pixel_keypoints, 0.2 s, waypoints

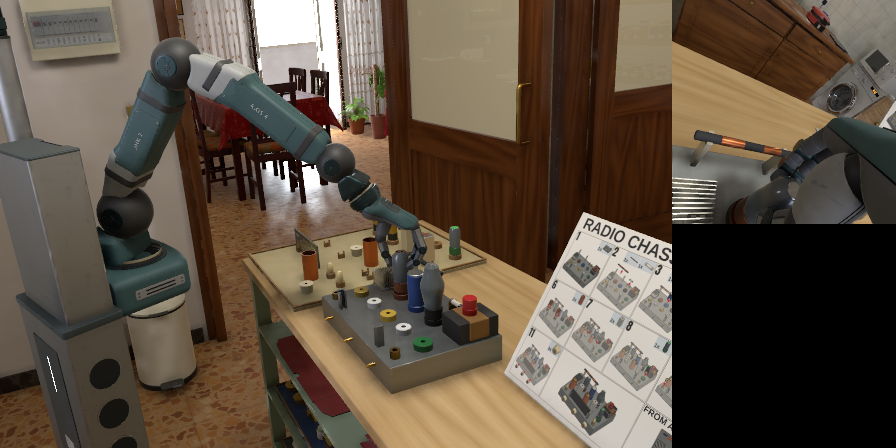R 130 73 1237, 8 94 33, 97 0 -24, 25, tips 15 26 124, 21 65 125, 4 66 125. Base. Camera 1422, -8 -94 -32

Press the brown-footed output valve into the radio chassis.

R560473502556557500570557503t503525492i499484495m501492497 B500500500
